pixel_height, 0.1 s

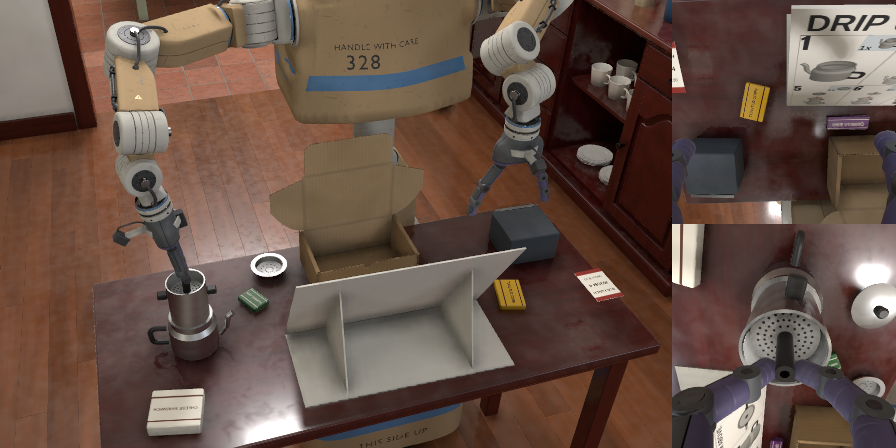R -282 897 1030, 19 98 5, -32 1 95, 10, tips 0 -13 146, 0 13 146. L 322 792 1108, 0 100 0, -96 0 -28, 126, tips 0 75 146, 0 -74 147. Base. Camera 1091, 0 61 80, 100 0 0

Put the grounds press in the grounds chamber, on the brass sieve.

R184278178500500500490t500506498i500492497 L508201299 B500500500
